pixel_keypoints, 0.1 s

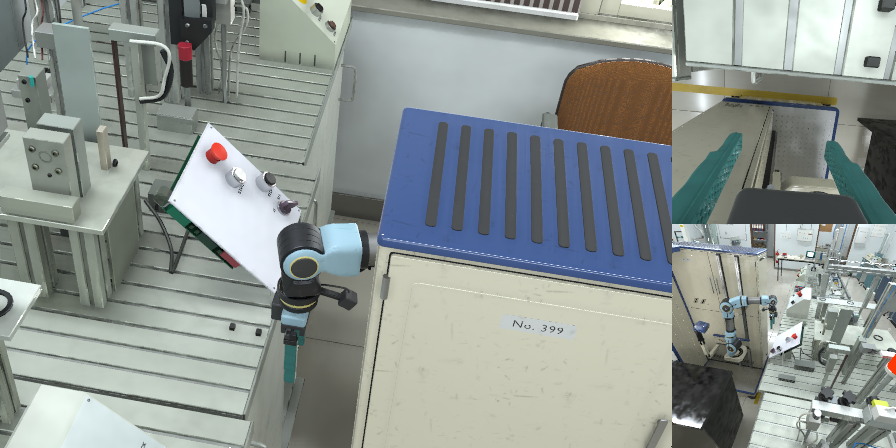R -71 228 1493, -7 76 64, 16 -63 76, 75. Camera 2044, 7 -76 -64

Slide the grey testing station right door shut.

R467621521456722521466663520
